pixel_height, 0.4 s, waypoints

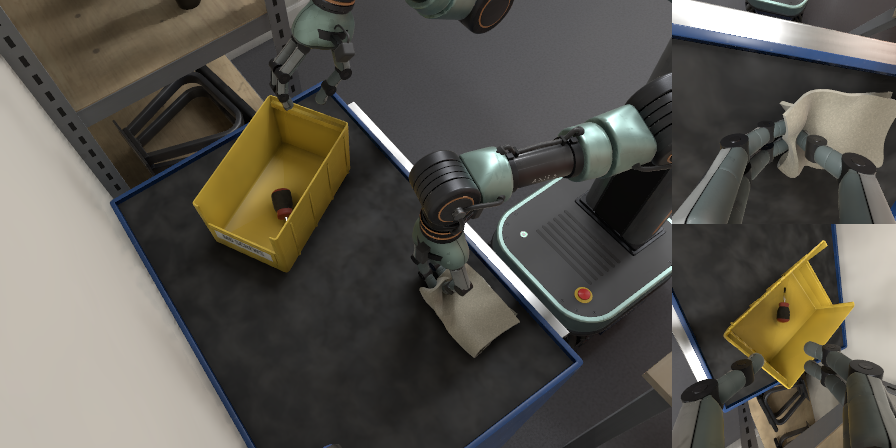R -104 686 609, -35 89 -29, -83 -44 -34, 43, tips 0 -31 145, 12 30 147, -12 30 147. L 90 861 378, 3 100 -7, 63 -8 -77, 3, tips 0 20 144, 12 0 145, -12 -1 147. Camera 878, -7 87 49, 100 8 0

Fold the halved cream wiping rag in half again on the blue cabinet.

R303095191500501500499i500500500m500500500 L444275038520499513497t500471485i500520488m500525485
